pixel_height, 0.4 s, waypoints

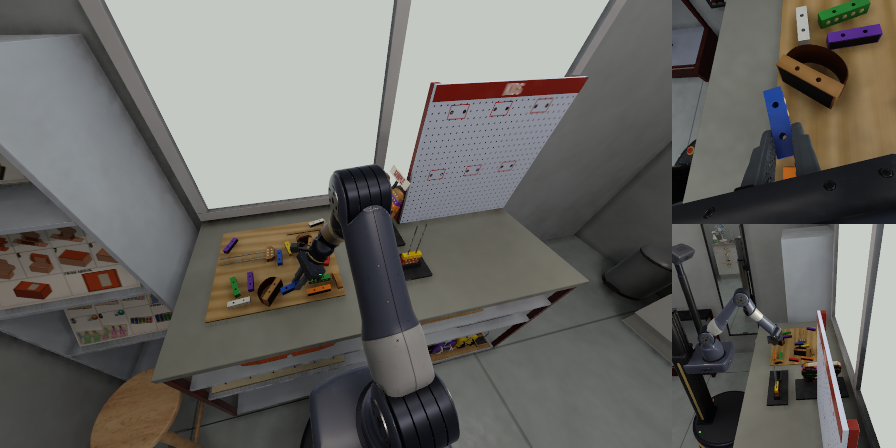R -137 691 434, -54 79 -29, -48 0 88, 19. Base. Head -12 43. Camera 781, 0 68 73, 100 0 0

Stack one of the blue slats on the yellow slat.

R310273117496540476490 B500500500
